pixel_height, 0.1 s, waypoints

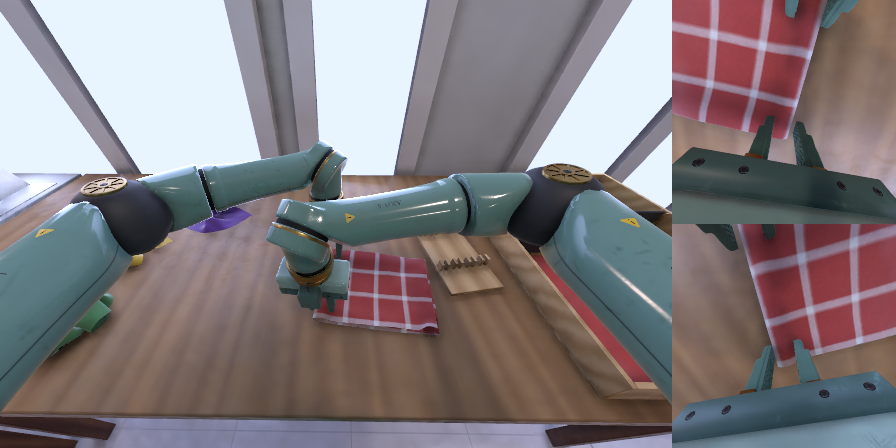R -27 408 223, 8 100 6, 99 -7 -15, 28. L -12 408 354, 5 99 -13, -99 7 13, 28. Base. Head 0 42. Camera 432, 0 67 74, 100 0 0

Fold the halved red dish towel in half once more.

R321305016500501500500 L330253017499501500500 B500500500 E501500
